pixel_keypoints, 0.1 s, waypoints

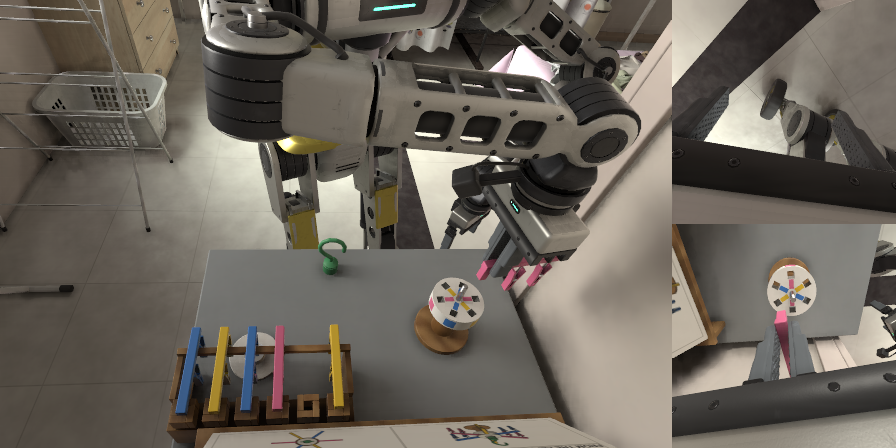R 206 48 503, -7 66 75, -22 -74 63, 11. L 319 37 1023, -7 66 74, -76 45 -48, 110. Base. Camera 1405, 7 -66 -74

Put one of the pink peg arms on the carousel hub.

R702477590665576581659558567 L636472500 B500500500
